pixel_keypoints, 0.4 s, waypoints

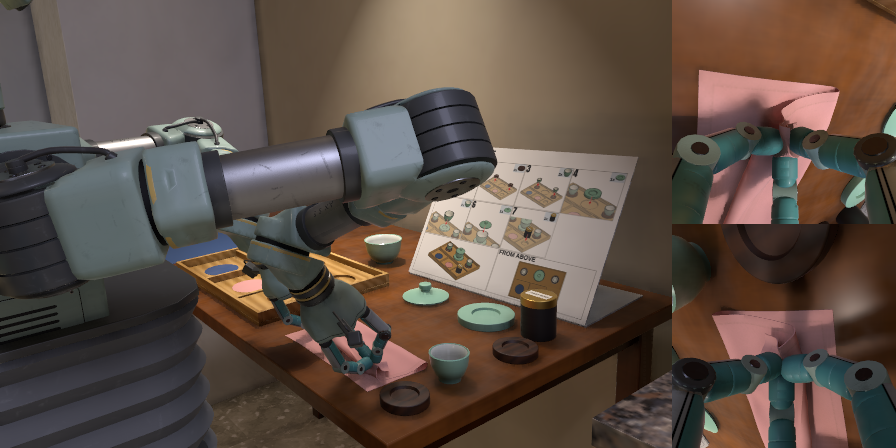R 48 199 895, 50 72 48, -86 36 35, 0, tips 0 -10 142, 5 3 141, -6 2 141. L -28 160 1052, 50 72 48, 7 -59 80, 4, tips 0 11 143, 8 -4 142, -8 -4 142. Base. Camera 442, -7 -97 -24

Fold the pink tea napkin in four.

R489612496548683488513701504t500482504i519511506m481513506 L443560496481612510478649482t500517504i517490505m483490505 B500500500
